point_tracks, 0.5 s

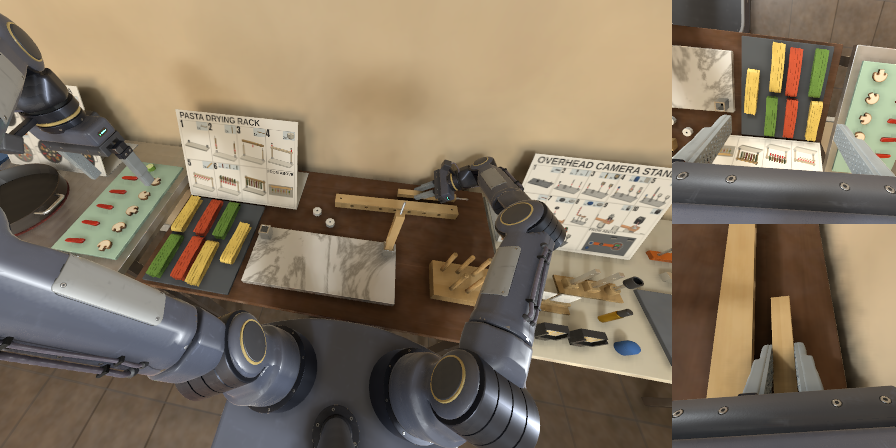R 304 -113 908, -69 22 69, 13 -90 41, 21. L -438 -99 496, 0 56 83, -99 -13 9, 110. Base. Camera 731, 0 -56 -83
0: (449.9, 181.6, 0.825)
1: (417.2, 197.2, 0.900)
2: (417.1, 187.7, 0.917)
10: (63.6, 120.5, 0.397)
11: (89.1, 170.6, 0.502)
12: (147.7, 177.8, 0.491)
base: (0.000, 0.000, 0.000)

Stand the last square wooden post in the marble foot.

0: (453.5, 176.9, 0.801)
1: (419.6, 192.3, 0.878)
2: (419.4, 184.9, 0.891)
10: (63.5, 120.5, 0.397)
11: (89.0, 170.7, 0.502)
12: (147.6, 177.9, 0.491)
